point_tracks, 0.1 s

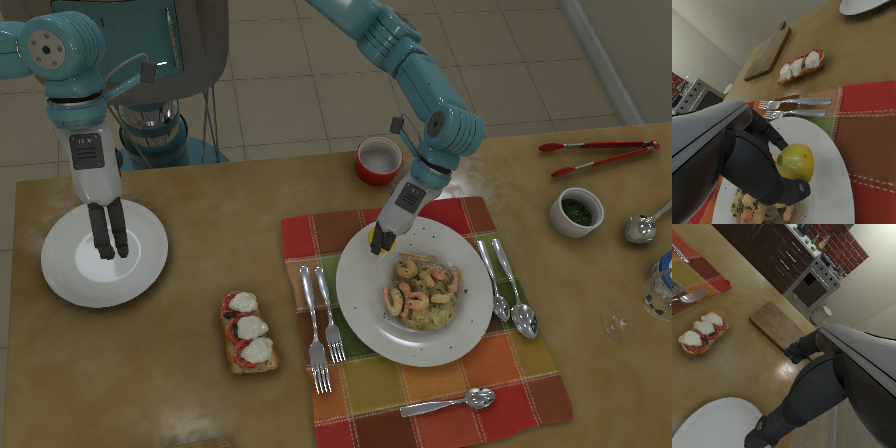R -293 -18 759, -14 46 87, 20 88 -44, 96, tips 15 -12 123, 21 106 124, 4 106 125. L 83 22 969, -14 47 87, 50 -73 47, 29, tips 15 -15 124, 14 -74 125, 6 -44 69. Camera 922, 14 -47 -87
0: (94.2, 159.1, 0.654)
1: (113.7, 173.2, 0.784)
2: (116.5, 249.0, 0.733)
3: (0.015, -0.012, 0.123)
4: (0.021, 0.106, 0.124)
5: (0.004, 0.106, 0.125)
10: (400.8, 200.1, 0.865)
11: (390.2, 225.2, 0.981)
12: (377.1, 246.5, 0.958)
13: (0.015, -0.015, 0.124)
14: (0.014, -0.074, 0.125)
15: (0.006, -0.044, 0.069)

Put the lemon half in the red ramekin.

0: (94.2, 158.8, 0.654)
1: (113.8, 173.0, 0.784)
2: (116.5, 248.7, 0.733)
10: (405.0, 172.8, 0.852)
11: (392.5, 205.0, 0.964)
12: (381.9, 218.7, 0.949)
13: (0.015, -0.022, 0.124)
14: (0.015, -0.067, 0.124)
15: (0.006, -0.044, 0.067)
